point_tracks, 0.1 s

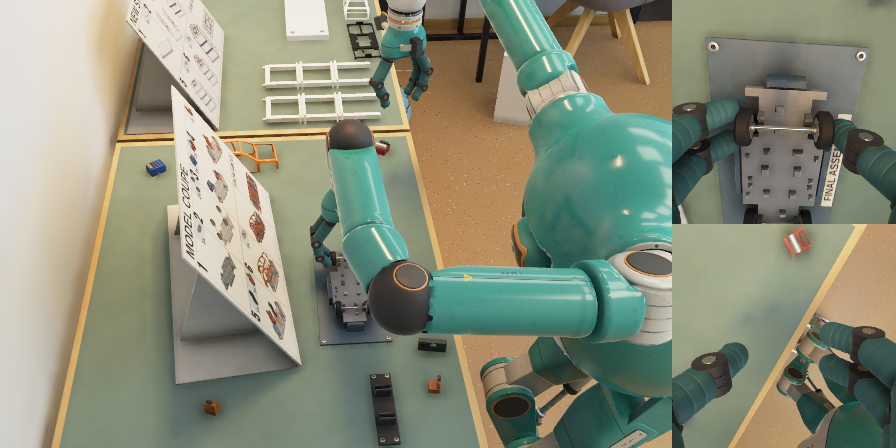R 117 -240 1494, -1 74 67, 83 -37 42, 45, tips 0 -32 145, 12 30 146, -12 30 146. L 21 51 1370, 0 74 67, 100 -6 6, 56, tips 0 37 145, 12 -36 146, -12 -36 146. Base. Camera 1002, 1 -74 -67
0: (402.4, 35.9, 1.414)
1: (384.1, 99.3, 1.480)
2: (411.8, 88.8, 1.507)
3: (0.000, -0.032, 0.145)
4: (0.012, 0.030, 0.146)
5: (-0.012, 0.030, 0.146)
10: (348.0, 199.2, 1.289)
11: (369.1, 251.5, 1.372)
12: (324.9, 254.0, 1.367)
13: (0.000, 0.037, 0.145)
14: (0.012, -0.036, 0.146)
15: (-0.012, -0.036, 0.146)
base: (0.000, 0.000, 0.000)

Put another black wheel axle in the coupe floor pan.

0: (402.4, 35.9, 1.414)
1: (384.1, 99.3, 1.480)
2: (411.9, 88.8, 1.508)
4: (0.012, 0.031, 0.147)
5: (-0.012, 0.031, 0.147)
10: (347.9, 200.6, 1.291)
11: (364.8, 253.0, 1.374)
12: (329.2, 255.0, 1.370)
13: (0.000, 0.029, 0.144)
14: (0.012, -0.030, 0.145)
15: (-0.012, -0.030, 0.145)
